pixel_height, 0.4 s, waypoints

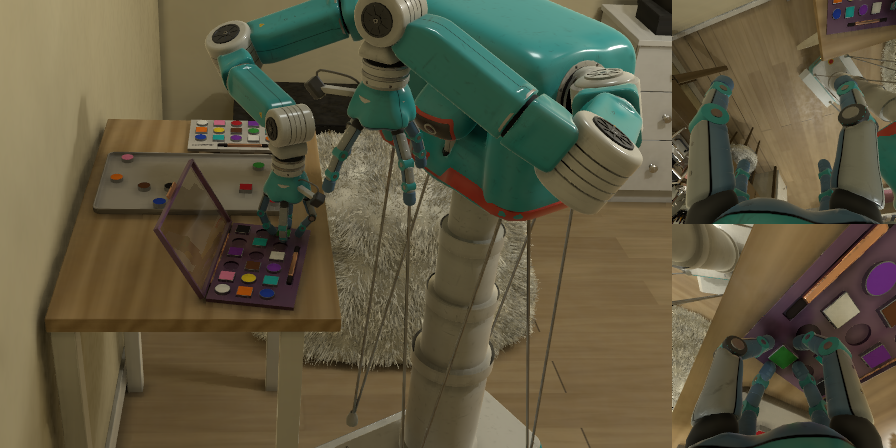R -39 887 1430, 0 100 0, -100 0 9, 32, tips 0 -23 123, 23 0 123, 0 23 123, -23 0 123. L 86 552 1045, 0 100 0, -54 0 84, 126, tips 0 73 123, 73 0 123, 0 -73 123, -73 0 123. Base. Camera 911, 3 52 85, 100 -6 0

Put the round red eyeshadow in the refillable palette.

R285219042500506500501t500500500i500500500m500500500r500500500 L375171359 B500500500
